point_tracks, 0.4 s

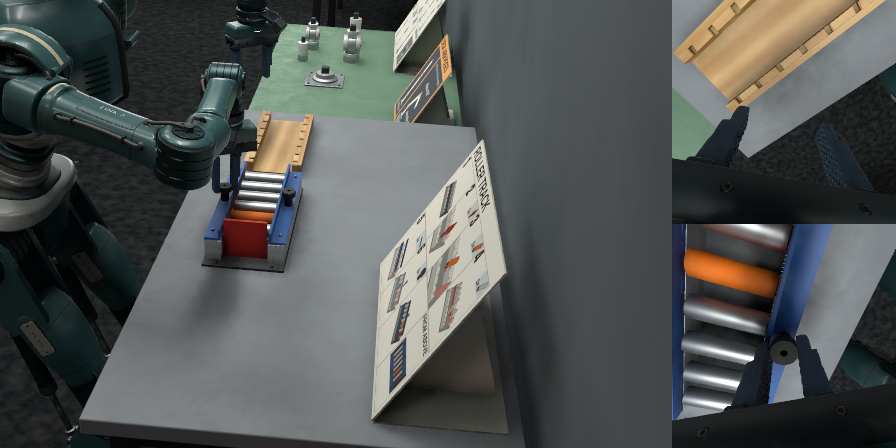R -211 -75 1703, -6 87 49, -91 15 -39, 25. L -192 -340 2038, -5 87 48, -81 24 -53, 66. Base. Camera 858, 5 -87 -49
0: (224.1, 125.2, 1.644)
1: (235.1, 181.9, 1.712)
2: (212.7, 185.1, 1.694)
10: (251.0, 21.4, 1.980)
11: (234.0, 76.3, 2.015)
12: (266.7, 70.4, 2.060)
base: (0.000, 0.000, 0.000)

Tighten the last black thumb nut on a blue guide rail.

0: (223.8, 125.3, 1.643)
1: (234.2, 184.8, 1.701)
2: (213.8, 182.2, 1.705)
10: (251.0, 21.4, 1.980)
11: (234.1, 76.3, 2.015)
12: (266.7, 70.4, 2.061)
